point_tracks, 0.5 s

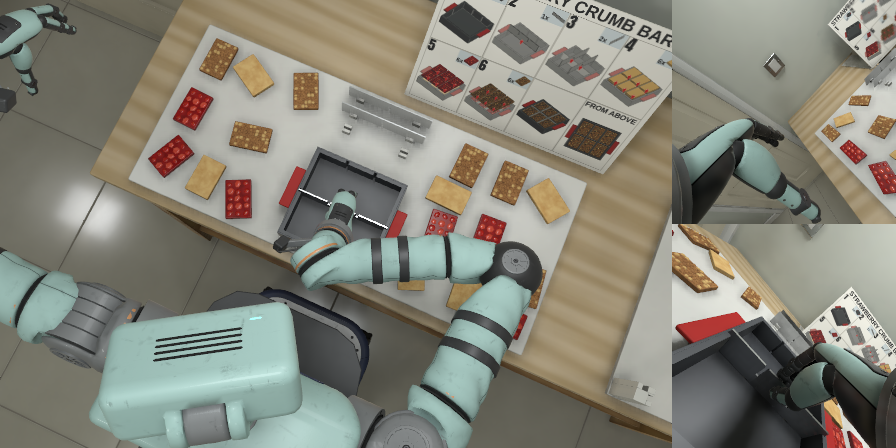R 13 -27 1083, 7 4 100, 38 -93 1, 0, tips 13 33 104, 18 46 106, 4 46 106. L -394 -229 803, 0 18 98, -41 90 -16, 81, tips 13 10 103, 18 -89 104, 3 -90 105. Base. Camera 1112, 0 -18 -98
0: (337.6, 203.8, 0.963)
1: (340.1, 213.7, 1.083)
2: (344.2, 203.6, 1.083)
3: (0.013, 0.033, 0.104)
4: (0.018, 0.046, 0.106)
5: (0.004, 0.046, 0.106)
10: (-0.4, 9.6, 0.685)
11: (30.7, 88.0, 0.795)
12: (66.8, 25.9, 0.812)
13: (0.013, 0.010, 0.103)
14: (0.018, -0.089, 0.104)
15: (0.003, -0.090, 0.105)
base: (0.000, 0.000, 0.000)

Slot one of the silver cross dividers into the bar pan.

0: (337.4, 200.4, 0.942)
1: (338.2, 215.2, 1.062)
2: (346.0, 196.2, 1.062)
3: (0.013, 0.025, 0.104)
4: (0.018, 0.055, 0.105)
5: (0.004, 0.054, 0.105)
10: (-0.4, 9.6, 0.685)
11: (30.6, 88.0, 0.795)
12: (66.7, 25.9, 0.811)
